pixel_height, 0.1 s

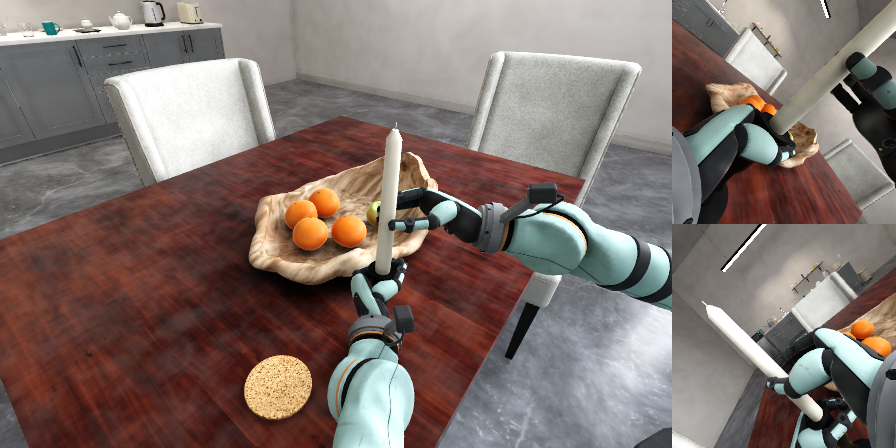R 68 240 368, -92 0 -38, -38 -4 92, 15, tips 13 22 104, 18 50 105, 3 50 105. L 94 342 395, 71 -4 70, 70 -4 -71, 0, tips 11 -35 104, 16 -40 105, 3 -40 104. Camera 496, 0 56 83, 100 0 0

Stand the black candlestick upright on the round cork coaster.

R388218251500500500486t500510497i500495499m500496498 L397263154500500500501t504488496i501511495m500502499
